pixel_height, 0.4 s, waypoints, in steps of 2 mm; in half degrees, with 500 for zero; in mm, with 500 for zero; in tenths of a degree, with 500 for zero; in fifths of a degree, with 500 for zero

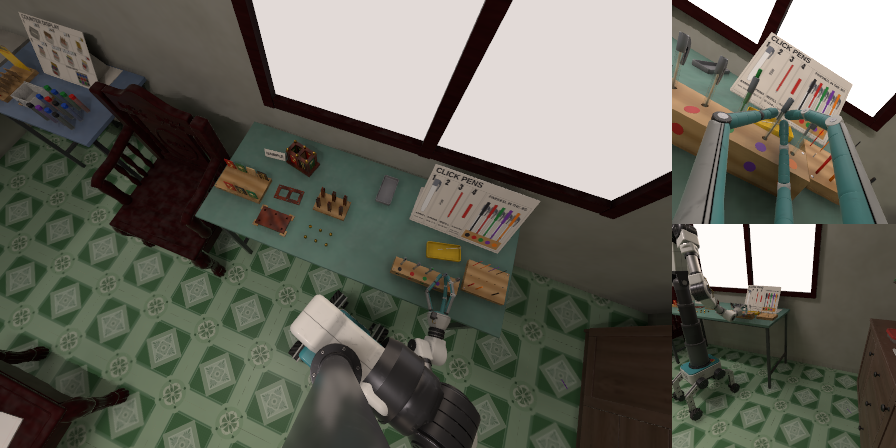R 437 1174 225, 28 0 96, 96 0 -28, 10, tips 0 -17 199, 6 4 200, -9 5 200. Base. Head 39 69. Camera 2039, 0 93 36, 100 0 0

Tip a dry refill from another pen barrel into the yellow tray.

R445276440500500500490t500504499i492495497m507496498 B500500500
